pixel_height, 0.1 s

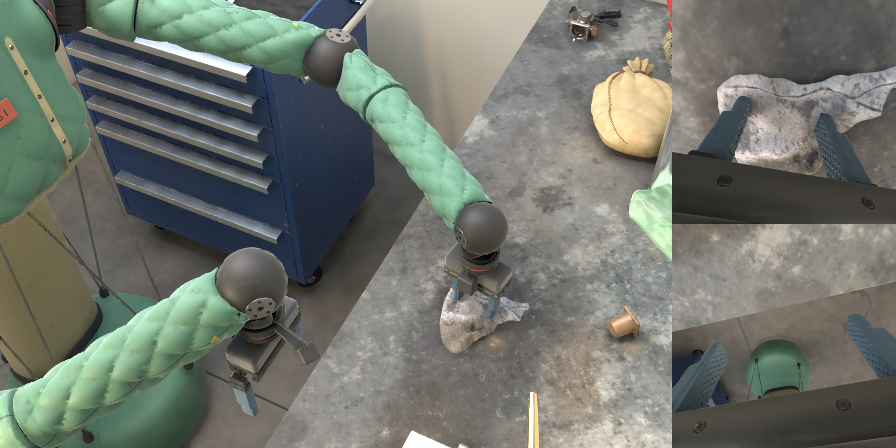R -163 1040 647, 0 100 0, -48 0 -88, 110. L 165 1297 942, 0 100 1, 78 0 -62, 60. Camera 1310, -5 75 66, 100 7 0

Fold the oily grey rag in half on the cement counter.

R272373270500500500500 L473313014500520500500
